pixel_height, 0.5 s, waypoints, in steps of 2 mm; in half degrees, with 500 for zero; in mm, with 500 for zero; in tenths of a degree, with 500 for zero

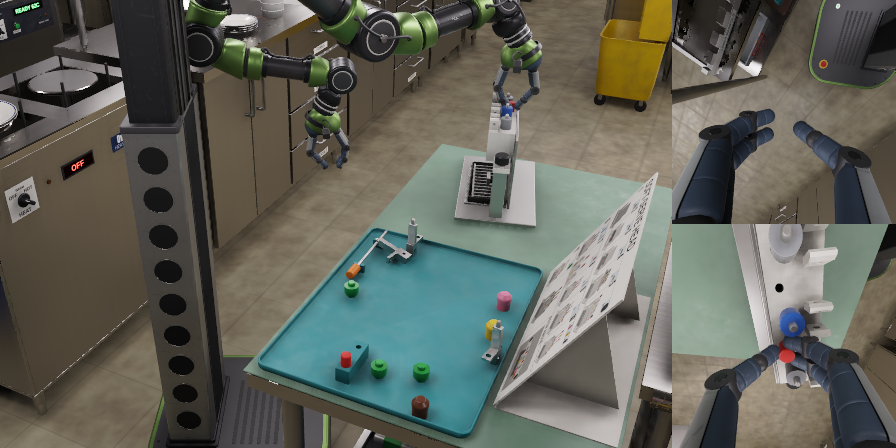R 409 655 1639, -4 100 3, -97 -5 22, 5, tips 0 -12 145, 12 8 145, -12 13 146. L -12 862 1752, 19 98 1, -98 19 -4, 20, tips 0 19 145, 12 -18 147, -12 -18 147. Base. Camera 1772, 0 51 86, 100 0 0

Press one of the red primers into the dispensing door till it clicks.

R509112547500500500495t500516493i500492497m500486495 L331161455500500500501t500500500i500500500m500500500 B500500500
